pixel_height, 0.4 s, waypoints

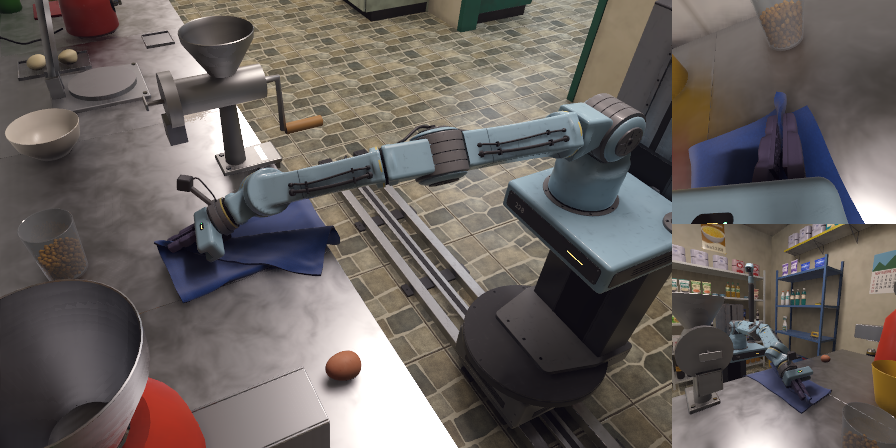R -296 680 697, -88 41 -25, -27 0 96, 4. Base. Camera 711, 0 67 74, 100 0 0

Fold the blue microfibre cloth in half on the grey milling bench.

R174241030500500500515 B500500500
